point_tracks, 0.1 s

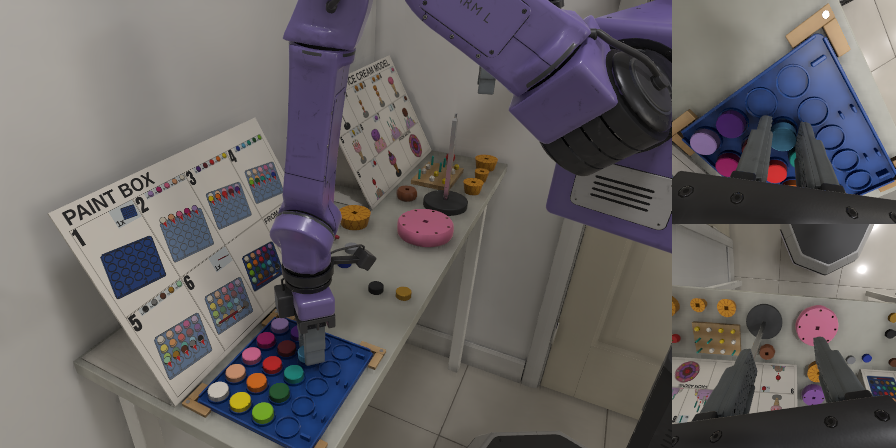R 292 -274 962, 0 87 50, -23 49 -84, 60. L -36 182 733, 1 86 50, 28 48 -83, 27. Base. Camera 1335, 0 -87 -50
0: (494.9, 15.6, 0.902)
1: (484.5, 77.1, 0.995)
2: (485.4, 87.2, 0.928)
10: (307.6, 281.0, 0.673)
11: (314.4, 357.2, 0.714)
12: (306.7, 335.5, 0.752)
base: (0.000, 0.000, 0.000)

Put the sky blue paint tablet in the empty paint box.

0: (495.0, 15.6, 0.902)
1: (484.5, 77.1, 0.995)
2: (485.5, 87.2, 0.928)
10: (308.3, 283.4, 0.675)
11: (314.7, 358.0, 0.718)
12: (307.8, 338.6, 0.753)
